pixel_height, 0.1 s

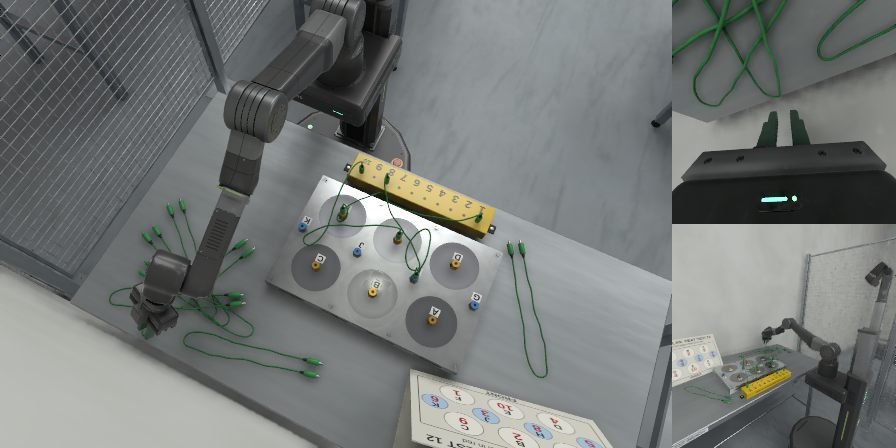R -438 1128 200, -43 83 -37, 65 0 -76, 17. Base. Camera 1195, 0 93 38, 100 0 0

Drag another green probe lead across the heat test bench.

R149330039500501500500 B500500500
